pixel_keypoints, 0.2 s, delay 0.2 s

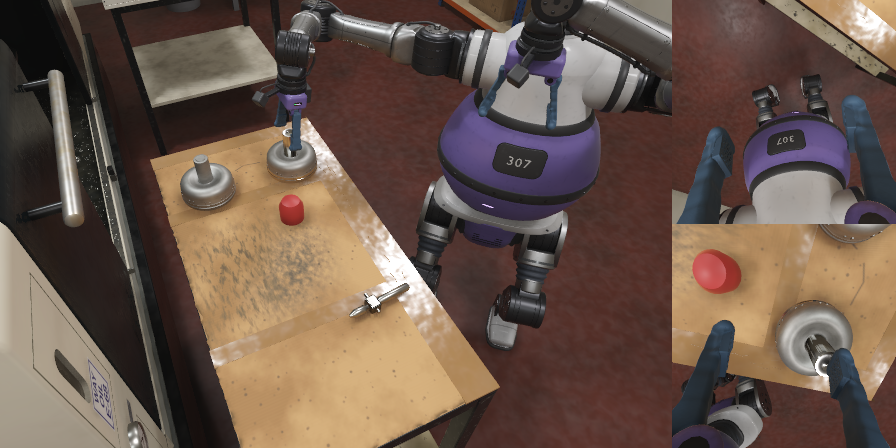R -115 -218 1157, -12 71 69, -42 -67 61, 87. L 319 -193 850, 0 68 74, -94 -25 24, 100. Camera 870, -1 -68 -74

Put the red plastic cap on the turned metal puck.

R450332460461419464444379466 L699240500
